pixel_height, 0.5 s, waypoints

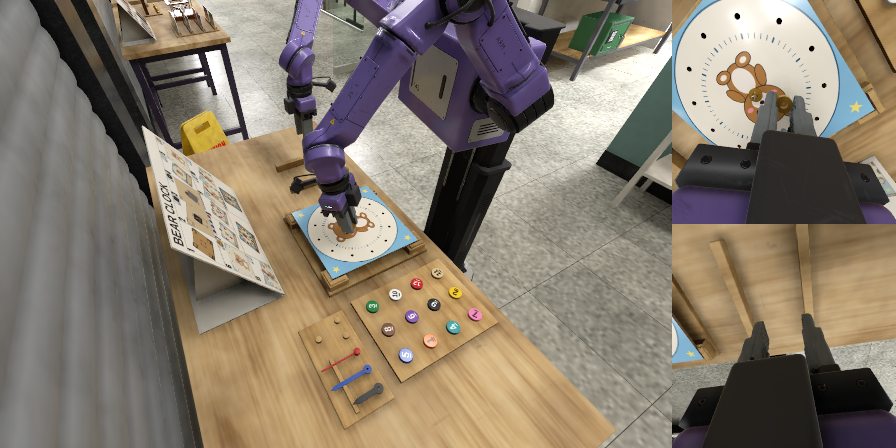R -102 512 858, 0 100 0, -47 1 88, 40. L 23 557 526, 25 97 0, -36 10 -93, 18. Base. Camera 646, -1 73 69, 100 2 0

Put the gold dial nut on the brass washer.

R304133134500500500500 L350213080488471499495 B500500500
